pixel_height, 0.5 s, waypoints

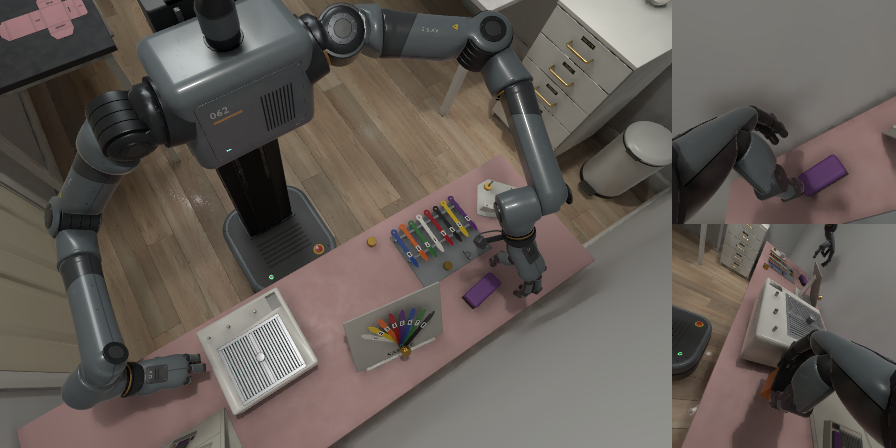R -328 962 29, 0 100 0, 99 0 17, 34, tips 16 21 123, 26 72 125, 6 72 124, -13 42 57. L 433 877 230, 0 100 0, -64 0 77, 67, tips 16 -5 123, 27 -89 124, 6 -89 125, -13 -41 67. Base. Camera 1043, 3 92 38, 100 -3 0

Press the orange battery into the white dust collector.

R177366117500500500485t502524494i499488497m500489496r500499500 L513271203500500500501t500500500i500500500m500500500r500500499 B500500500
